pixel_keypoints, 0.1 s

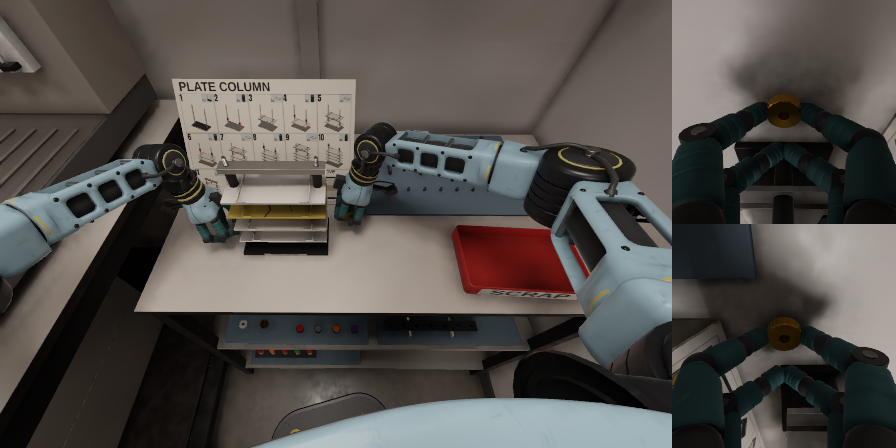R 21 -24 699, -25 58 77, 0 80 -60, 21, tips 19 -18 130, 19 19 131, -19 6 127, -19 -6 127. L -258 17 670, 26 58 77, 0 -80 60, 21, tips 18 18 130, 19 -19 131, -19 -6 126, -19 6 126. Base. Camera 574, 0 -60 -80

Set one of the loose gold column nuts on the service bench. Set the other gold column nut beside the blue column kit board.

R522439510507481503507493516t500504499i500493498m500497499r500503499 L364464510395505502394517515t500496499i500507498m500502499r500497499 B500500500
